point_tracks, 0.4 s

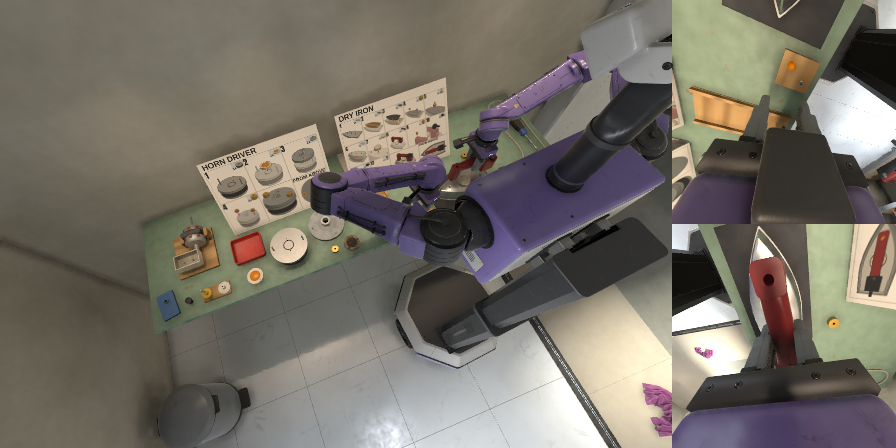R 480 -214 1136, 9 42 90, -35 -84 42, 29. L 296 -67 1138, 9 43 90, 50 76 -41, 40. Base. Camera 1108, -9 -42 -90
0: (483.1, 139.7, 1.028)
1: (475.8, 167.4, 1.126)
2: (468.3, 156.8, 1.147)
10: (424.9, 185.7, 1.030)
11: (424.6, 210.3, 1.126)
12: (414.2, 197.7, 1.150)
base: (0.000, 0.000, 0.000)

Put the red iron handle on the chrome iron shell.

0: (480.7, 147.7, 1.037)
1: (473.0, 173.6, 1.137)
2: (467.0, 165.1, 1.154)
10: (425.0, 185.6, 1.030)
11: (424.7, 210.1, 1.126)
12: (414.2, 197.6, 1.150)
